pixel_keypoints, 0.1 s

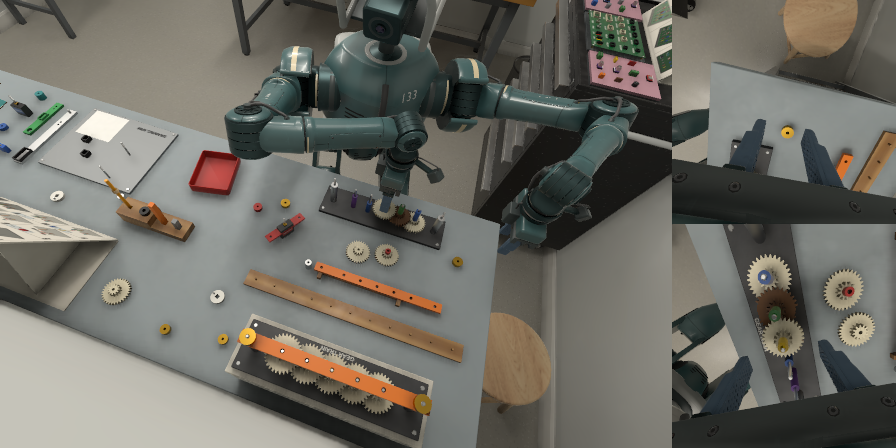R 131 -74 830, -5 50 86, -33 81 -49, 77. L 382 36 756, -5 50 86, -33 81 -49, 42. Base. Camera 785, 5 -50 -86

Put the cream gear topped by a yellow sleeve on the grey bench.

R561416526555441522546484524 L697480500666540500668506500 B500500500
